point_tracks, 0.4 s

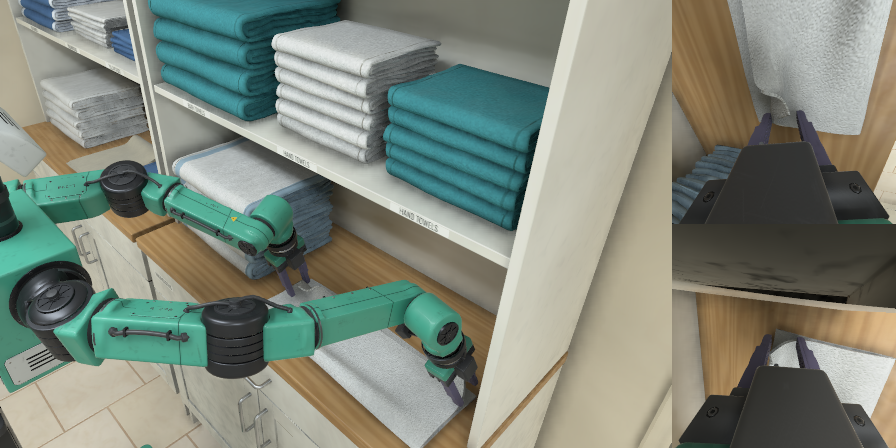R 233 300 945, 37 66 65, -64 69 -33, 36. L -86 138 1190, 17 68 72, -70 60 -40, 36. Camera 810, 0 -84 -55
0: (448.8, 355.8, 0.867)
1: (472.5, 376.3, 0.955)
2: (455.1, 400.9, 0.936)
10: (284.4, 250.0, 1.104)
11: (288.1, 291.6, 1.179)
12: (306.0, 275.7, 1.201)

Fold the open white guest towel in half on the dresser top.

0: (450.2, 350.1, 0.863)
1: (477.0, 367.2, 0.953)
2: (454.1, 399.9, 0.929)
10: (285.8, 245.4, 1.100)
11: (286.5, 290.1, 1.172)
12: (310.1, 269.2, 1.201)
